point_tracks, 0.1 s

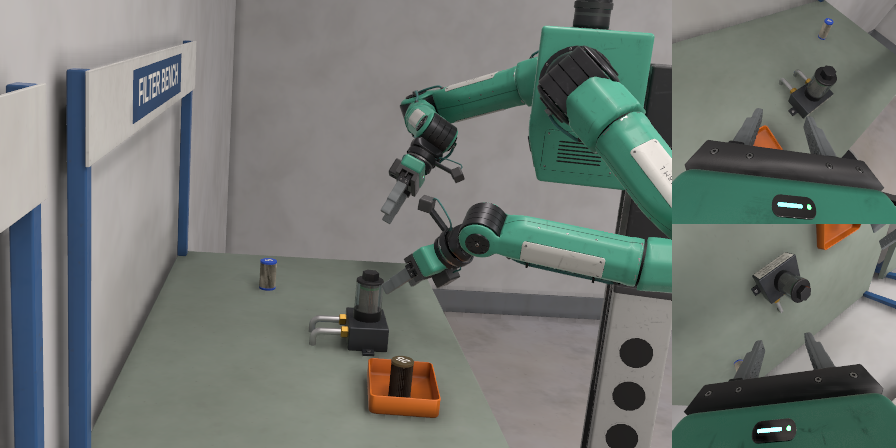R 111 -24 1777, -52 84 -18, -10 -26 -96, 60. L 120 107 1511, -59 47 66, 68 -14 72, 62. Camera 1468, 7 -97 -24
0: (415.3, 165.7, 1.798)
1: (387.7, 217.0, 1.815)
2: (386.3, 206.7, 1.739)
10: (445.9, 252.4, 1.432)
11: (414.8, 277.6, 1.540)
12: (386.7, 286.1, 1.482)

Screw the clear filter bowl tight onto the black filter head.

0: (420.8, 164.6, 1.825)
1: (389.4, 212.9, 1.833)
2: (390.0, 200.0, 1.758)
10: (445.9, 252.1, 1.433)
11: (414.9, 277.3, 1.541)
12: (386.7, 285.8, 1.482)
